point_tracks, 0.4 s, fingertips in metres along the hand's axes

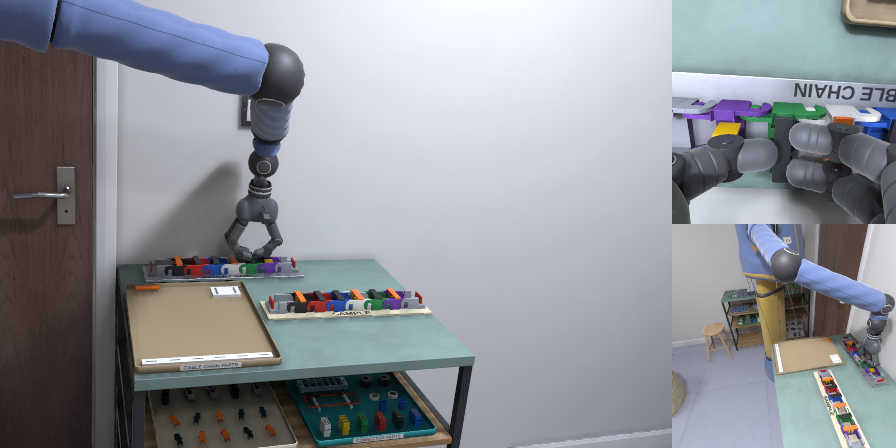R -225 86 1964, -16 91 37, -94 -2 -34, 7, tips 0 -16 159, 15 13 160, -15 13 160. Base. Camera 717, 10 -95 -29
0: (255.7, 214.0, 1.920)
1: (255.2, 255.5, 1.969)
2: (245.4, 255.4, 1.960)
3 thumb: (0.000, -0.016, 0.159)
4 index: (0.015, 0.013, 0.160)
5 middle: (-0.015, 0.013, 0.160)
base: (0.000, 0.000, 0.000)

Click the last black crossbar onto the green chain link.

0: (255.8, 214.5, 1.921)
1: (254.1, 256.2, 1.968)
2: (246.7, 256.1, 1.961)
3 thumb: (0.000, -0.011, 0.156)
4 index: (0.015, 0.009, 0.159)
5 middle: (-0.015, 0.010, 0.159)
base: (0.000, 0.000, -0.001)
